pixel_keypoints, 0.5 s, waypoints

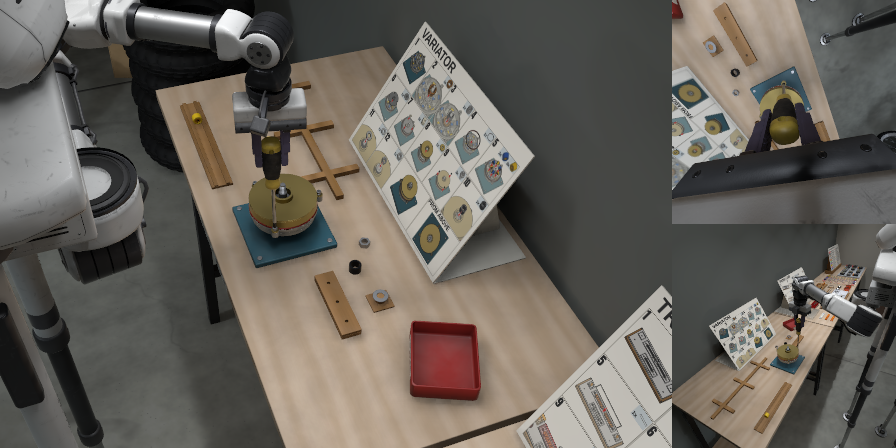R -106 -109 1352, -3 70 71, -99 8 -11, 31. Base. Camera 1982, 3 -70 -72

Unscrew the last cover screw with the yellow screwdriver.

R435305495440389498433398493 B500500500
